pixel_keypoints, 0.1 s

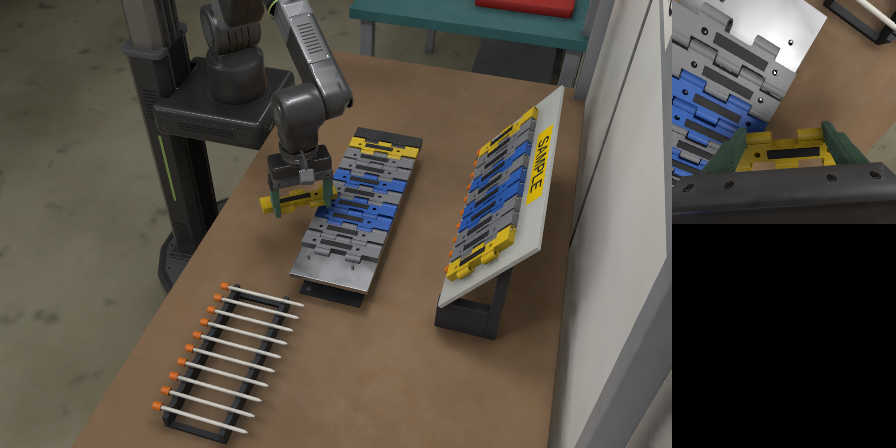R -65 -37 1321, 1 71 71, -96 22 -20, 89. Base. Camera 1009, -1 -71 -70

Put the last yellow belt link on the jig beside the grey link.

R474424462502497456451497474 B500500500
